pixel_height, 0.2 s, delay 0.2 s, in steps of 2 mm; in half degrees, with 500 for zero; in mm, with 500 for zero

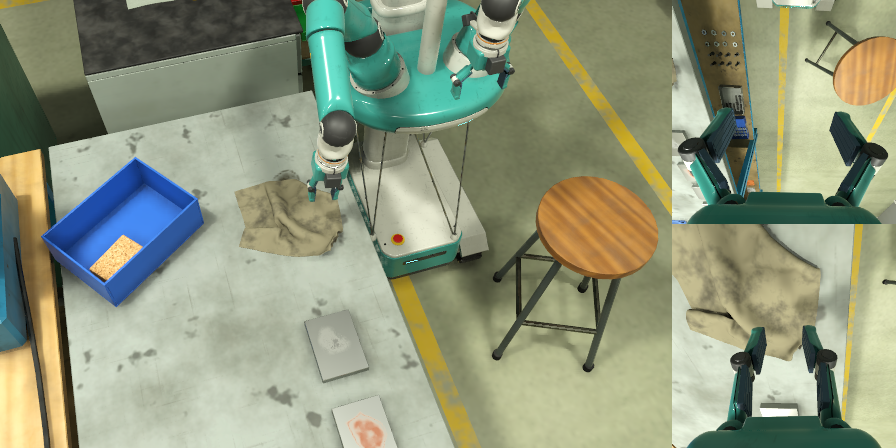R -17 1256 925, -13 99 5, 98 12 18, 39. L 316 1071 1064, 0 100 0, 96 0 30, 96. Camera 2222, 1 83 56, 100 -1 0

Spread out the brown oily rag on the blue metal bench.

R319184482502468494503 L477090576500500500500
